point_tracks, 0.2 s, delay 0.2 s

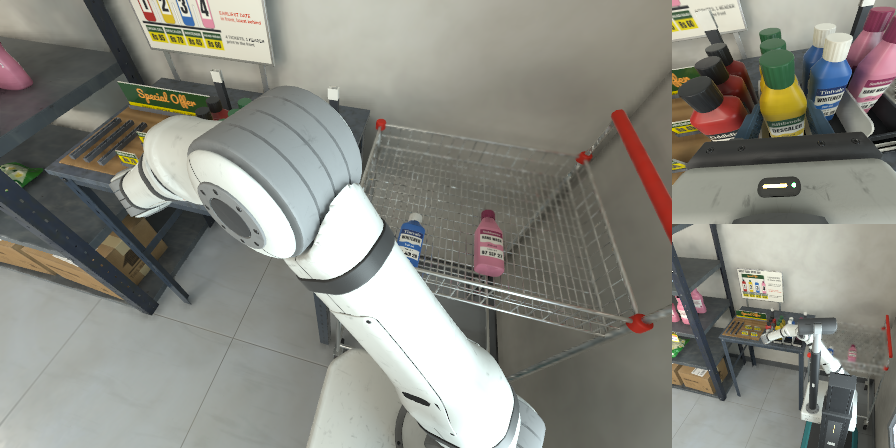R -227 -156 660, 36 -46 81, 92 31 -23, 59. Base. Camera 1413, 0 -61 -79
0: (190.8, 169.2, 0.563)
1: (216.6, 147.4, 0.669)
2: (247.0, 156.6, 0.651)
base: (0.000, 0.000, 0.000)

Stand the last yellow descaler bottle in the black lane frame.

0: (192.2, 172.3, 0.568)
1: (215.0, 149.3, 0.676)
2: (250.5, 160.1, 0.655)
